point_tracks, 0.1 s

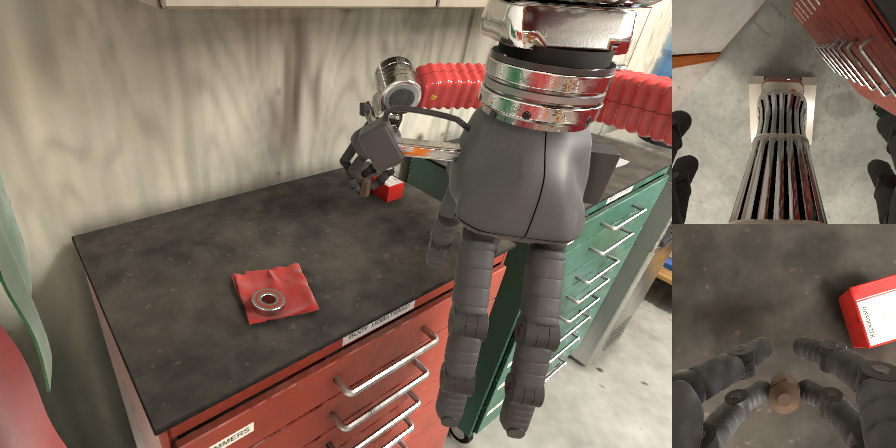R 55 -95 919, -21 59 78, 92 -14 35, 13, tips 19 -15 147, 18 15 147, -18 17 148, -18 -18 148. L 94 67 310, -7 85 53, 14 -52 84, 126, tips 18 74 147, 18 -74 147, -18 -74 147, -18 74 147. Camera 479, 7 -85 -53
0: (377.2, 135.9, 0.825)
1: (354.0, 178.9, 0.913)
2: (368.2, 177.2, 0.925)
3: (0.019, -0.015, 0.147)
4: (0.018, 0.015, 0.147)
5: (-0.018, 0.017, 0.148)
6: (-0.018, -0.018, 0.148)
10: (516.5, 161.6, 0.246)
11: (456.9, 256.6, 0.371)
12: (482.6, 405.4, 0.248)
13: (0.018, 0.074, 0.147)
14: (0.018, -0.074, 0.147)
15: (-0.018, -0.074, 0.147)
16: (-0.018, 0.074, 0.147)

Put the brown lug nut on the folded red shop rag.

0: (377.2, 135.7, 0.825)
1: (354.2, 178.8, 0.913)
2: (368.3, 177.1, 0.924)
4: (0.018, 0.014, 0.146)
5: (-0.018, 0.011, 0.146)
6: (-0.018, -0.012, 0.146)
10: (516.4, 161.7, 0.246)
11: (456.7, 256.6, 0.371)
12: (482.4, 405.3, 0.248)
